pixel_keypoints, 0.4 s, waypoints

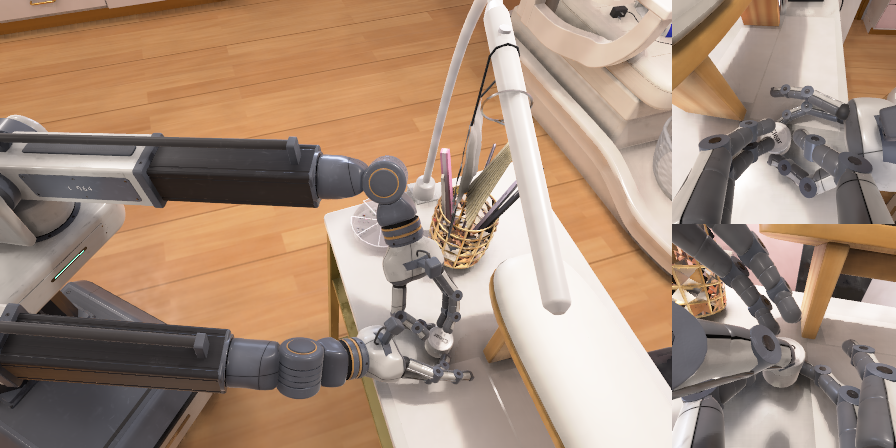R 166 196 783, 89 -2 46, 37 64 -68, 59, tips 0 -29 145, 12 71 147, -12 22 147. L 153 160 749, 33 93 19, -92 36 -17, 19, tips 0 18 145, 12 -17 146, -12 -18 147. Camera 766, 0 -59 -80

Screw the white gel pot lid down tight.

R538692500590653494609700507t500510497i500500500m500485495 L566556487581670490614633504t500516500i500484500m500485499
